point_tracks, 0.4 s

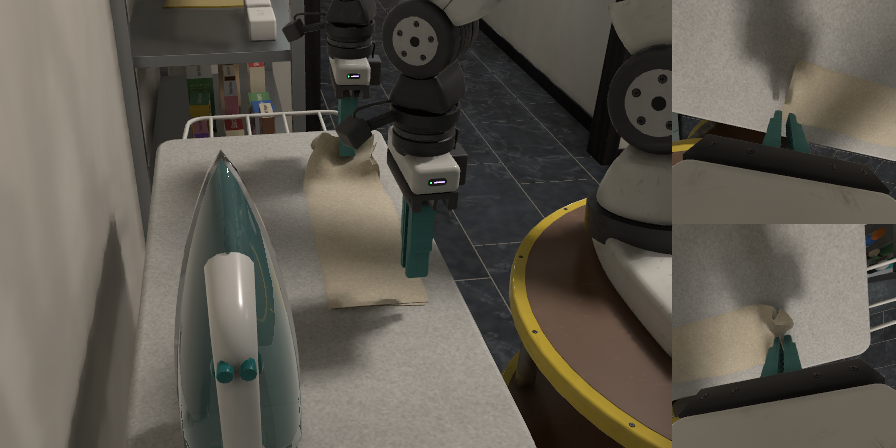R 17 -118 1140, -2 86 51, -9 -51 85, 4. L 88 42 845, 0 86 52, -17 -51 84, 10. Camera 1411, 1 -86 -52
0: (347.8, 68.1, 1.078)
1: (346.8, 148.1, 1.129)
2: (345.1, 141.4, 1.150)
10: (420.3, 164.1, 0.783)
11: (410.1, 252.8, 0.858)
12: (417.1, 267.6, 0.832)

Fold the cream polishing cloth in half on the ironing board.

0: (352.5, 51.2, 1.027)
1: (351.1, 135.1, 1.080)
2: (349.5, 129.5, 1.097)
10: (442.8, 152.5, 0.701)
11: (418.1, 235.7, 0.803)
12: (452.0, 287.1, 0.723)
